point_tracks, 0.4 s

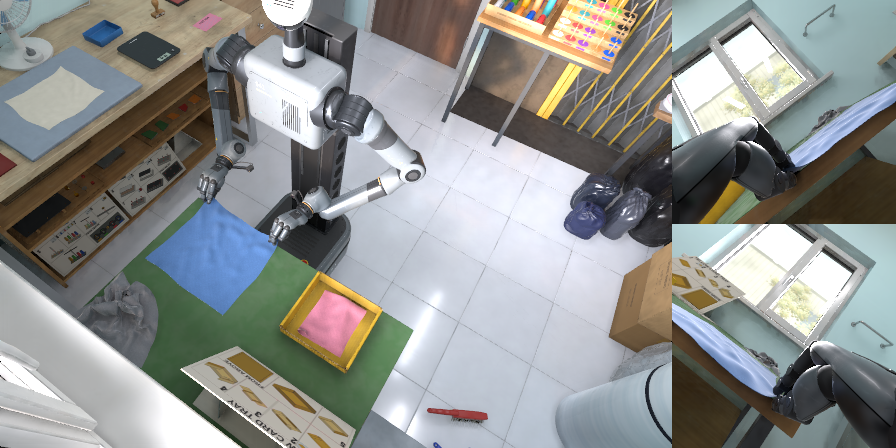R -466 -89 1505, -37 91 19, -22 11 -97, 0, tips 17 33 124, 24 49 124, 6 48 124, -13 41 63. L -219 56 1438, -53 81 23, 37 -1 93, 0, tips 17 -33 124, 24 -48 124, 6 -48 124, -13 -42 61. Base. Camera 1274, 8 -53 -84
0: (217.6, 167.8, 1.483)
1: (208.6, 198.5, 1.515)
2: (205.8, 198.8, 1.495)
3: (0.017, 0.033, 0.124)
4: (0.024, 0.049, 0.124)
5: (0.006, 0.048, 0.124)
6: (-0.013, 0.041, 0.063)
10: (289.6, 210.7, 1.410)
11: (273.5, 238.8, 1.447)
12: (270.6, 239.1, 1.428)
13: (0.017, -0.033, 0.124)
14: (0.024, -0.048, 0.124)
15: (0.006, -0.048, 0.124)
16: (-0.013, -0.042, 0.061)
base: (0.000, 0.000, 0.000)

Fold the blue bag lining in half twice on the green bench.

0: (212.4, 166.2, 1.448)
1: (205.2, 197.1, 1.491)
2: (202.1, 197.9, 1.472)
3: (0.018, 0.044, 0.121)
4: (0.024, 0.046, 0.123)
5: (0.006, 0.046, 0.123)
6: (-0.013, 0.041, 0.062)
10: (285.6, 209.4, 1.375)
11: (270.9, 237.8, 1.421)
12: (267.7, 238.5, 1.403)
13: (0.018, -0.041, 0.122)
14: (0.023, -0.045, 0.123)
15: (0.006, -0.046, 0.123)
